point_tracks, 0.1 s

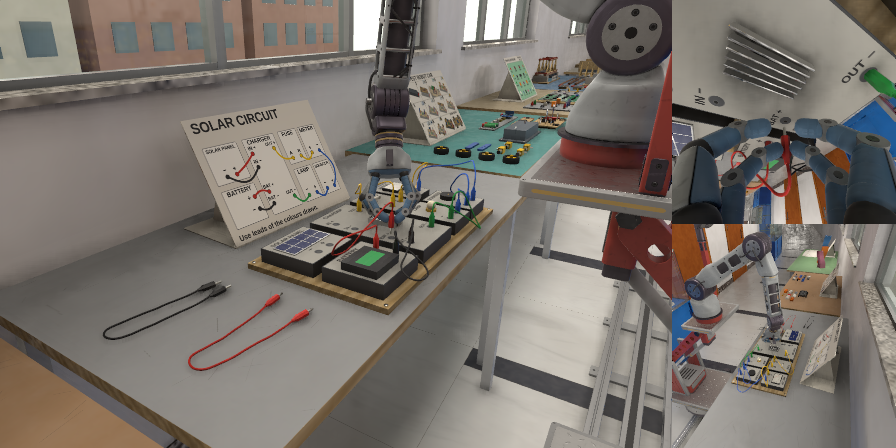R 114 -13 1024, 1 99 -11, 100 -2 -10, 22, tips 18 -20 130, 18 18 128, -18 14 146, -18 -9 143. Base. Camera 451, -1 -93 -37
0: (388.4, 161.1, 1.037)
1: (379.3, 217.2, 1.026)
2: (399.4, 216.8, 1.022)
3: (0.018, -0.020, 0.130)
4: (0.018, 0.018, 0.128)
5: (-0.018, 0.014, 0.146)
6: (-0.018, -0.009, 0.143)
base: (0.000, 0.000, 0.000)

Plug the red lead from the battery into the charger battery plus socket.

0: (388.1, 163.1, 1.043)
1: (379.7, 218.8, 1.029)
2: (399.8, 218.2, 1.025)
4: (0.018, 0.017, 0.128)
5: (-0.020, 0.004, 0.142)
6: (-0.018, -0.002, 0.140)
